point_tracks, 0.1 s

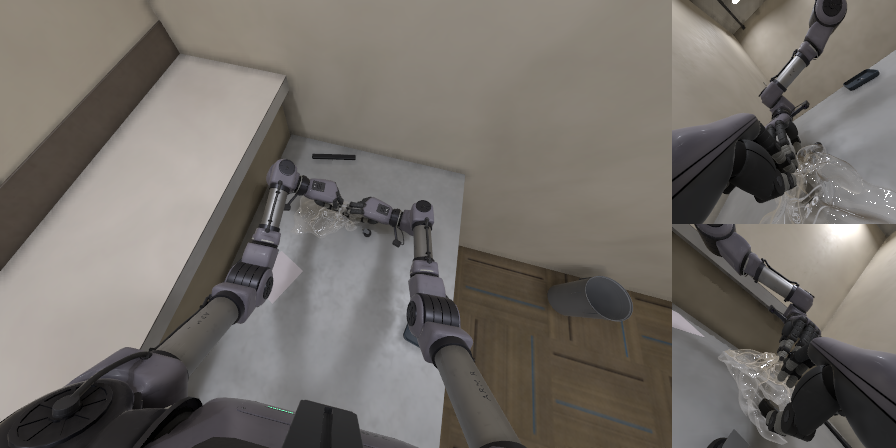R 67 -32 826, -64 4 77, -68 -49 -54, 40, tips 15 19 124, 23 74 125, 5 75 125, -11 40 66, -27 38 59. L 1 -55 789, 41 39 82, -90 2 44, 0, tips 15 -36 124, 21 -49 125, 5 -46 125, -12 -43 56, -28 -40 51. Base. Camera 810, 0 -36 -93
0: (378.8, 211.8, 0.734)
1: (358.2, 218.4, 0.843)
2: (347.7, 210.1, 0.810)
3: (0.015, 0.019, 0.124)
4: (0.023, 0.074, 0.125)
5: (0.005, 0.075, 0.125)
6: (-0.011, 0.040, 0.066)
7: (-0.027, 0.038, 0.059)
10: (319.4, 190.0, 0.691)
11: (332.9, 207.5, 0.794)
12: (338.0, 207.2, 0.785)
13: (0.015, -0.036, 0.124)
14: (0.021, -0.049, 0.125)
15: (0.005, -0.046, 0.125)
16: (-0.012, -0.043, 0.056)
17: (-0.028, -0.040, 0.051)
base: (0.000, 0.000, 0.000)

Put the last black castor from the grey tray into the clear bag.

0: (385.7, 212.0, 0.720)
1: (365.4, 219.8, 0.831)
2: (353.9, 213.0, 0.799)
4: (0.023, 0.075, 0.126)
7: (-0.027, 0.038, 0.060)
10: (319.5, 190.0, 0.691)
11: (333.0, 207.5, 0.794)
12: (338.1, 207.2, 0.785)
13: (0.017, -0.054, 0.118)
14: (0.020, -0.039, 0.121)
15: (0.005, -0.039, 0.121)
17: (-0.027, -0.039, 0.051)
